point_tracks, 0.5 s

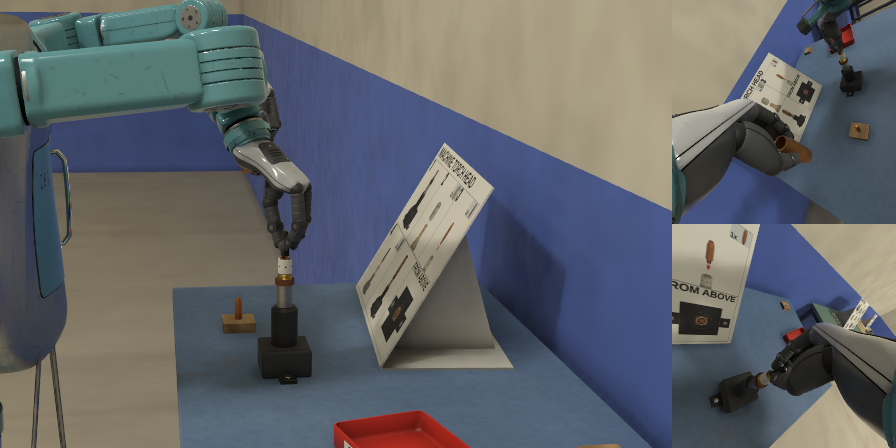R -70 22 1543, -2 98 21, 72 16 -68, 3, tips 16 36 123, 24 54 125, 6 54 124. L -142 -138 1845, -1 98 22, -87 -12 48, 18, tips 16 -30 124, 24 -63 125, 7 -63 124. Base. Camera 545, 2 -98 -22
0: (284.7, 152.8, 1.517)
1: (278.3, 237.7, 1.551)
2: (289.5, 240.5, 1.535)
3: (0.016, 0.036, 0.123)
4: (0.024, 0.054, 0.125)
5: (0.006, 0.054, 0.124)
10: (248.2, 66.2, 1.819)
11: (238.9, 138.5, 1.855)
12: (258.3, 140.5, 1.836)
13: (0.016, -0.030, 0.124)
14: (0.024, -0.063, 0.125)
15: (0.007, -0.063, 0.124)
base: (0.000, 0.000, 0.000)

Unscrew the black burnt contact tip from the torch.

0: (284.9, 151.8, 1.517)
1: (276.9, 238.4, 1.540)
2: (291.0, 237.7, 1.546)
3: (0.017, 0.048, 0.120)
4: (0.023, 0.049, 0.123)
5: (0.006, 0.050, 0.123)
10: (248.1, 66.1, 1.819)
11: (242.7, 138.8, 1.851)
12: (254.4, 140.0, 1.840)
13: (0.018, -0.056, 0.114)
14: (0.021, -0.049, 0.120)
15: (0.006, -0.050, 0.117)
